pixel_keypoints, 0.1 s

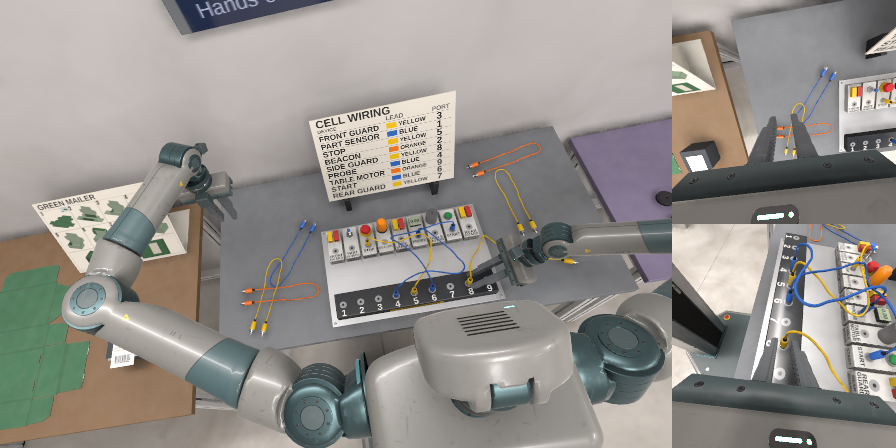R 400 161 1103, -51 47 72, -13 -87 47, 24. L -307 -25 1075, 15 45 88, 98 -19 -7, 27. Base. Camera 1163, -15 -46 -88

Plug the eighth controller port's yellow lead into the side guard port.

R682545466648582469643561469 L372452500 B500500500
